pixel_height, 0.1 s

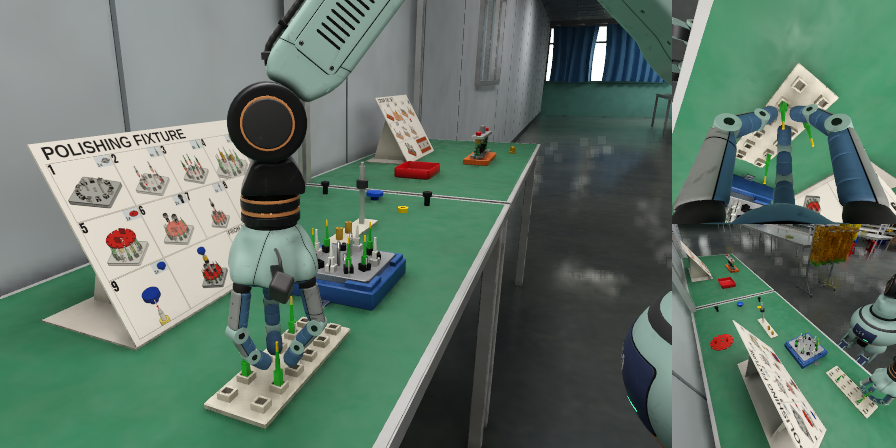R -68 291 483, 0 100 0, -95 0 31, 17, tips 0 -17 147, 14 8 146, -14 9 147. Base. Camera 347, 0 29 96, 100 0 0

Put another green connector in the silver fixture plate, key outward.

R278357050500500500493t500504499i496498499m503497499
